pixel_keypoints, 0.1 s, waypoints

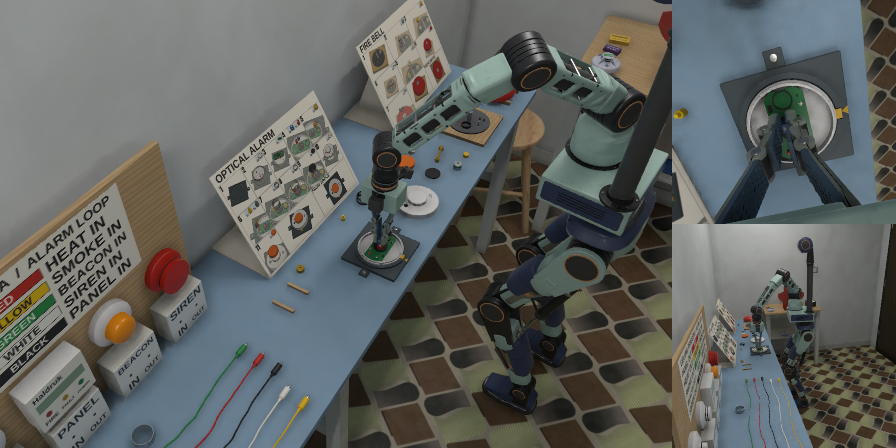R 115 31 1650, 0 70 71, 86 36 -36, 7. Base. Camera 2046, -1 -70 -71

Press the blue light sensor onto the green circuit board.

R546466500538513501549520499 B500499500
